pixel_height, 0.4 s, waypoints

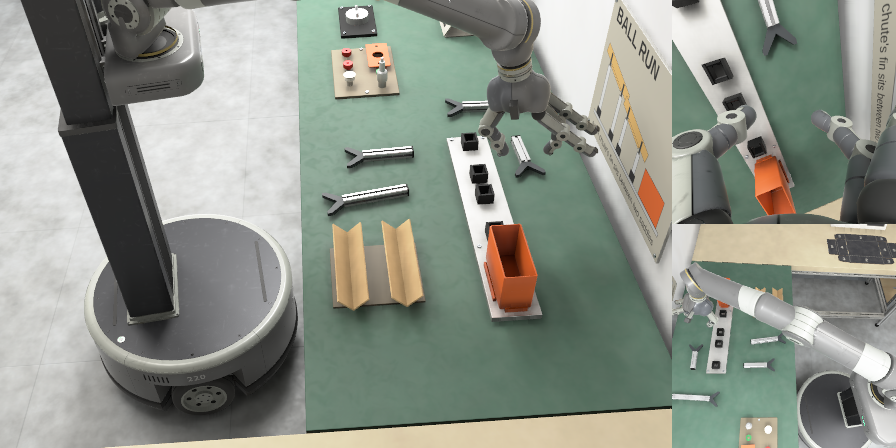R 325 923 1146, 23 97 2, 94 -22 -28, 65, tips 0 -45 176, 30 123 159, 0 43 178, -30 122 159. Camera 1068, -3 70 72, 100 5 0

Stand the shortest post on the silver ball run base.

R529134118547509484501t500500500i500503497m500500500r500503497
